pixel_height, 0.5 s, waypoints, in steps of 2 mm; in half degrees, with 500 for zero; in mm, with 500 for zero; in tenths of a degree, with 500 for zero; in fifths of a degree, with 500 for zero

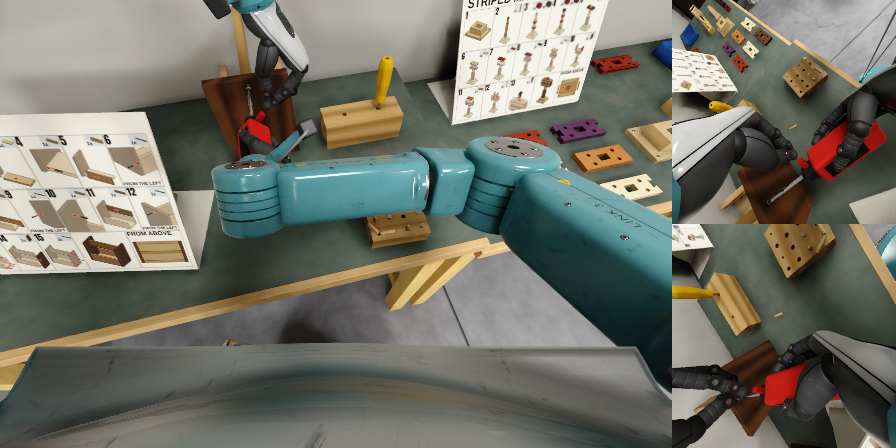R -120 366 355, -37 7 93, 26 97 3, 30, tips -8 22 120, 26 61 124, 6 72 125. L -111 328 404, -46 88 -11, -86 -47 -21, 0, tips 15 -51 122, 22 -46 124, 7 -50 125. Base. Head 0 62. Camera 1366, 0 88 47, 100 0 0

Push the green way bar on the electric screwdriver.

R263135501501502502485t523546483i495480491m499483494 L266103514500500500500t505477487i497517490m498511495 B500500500
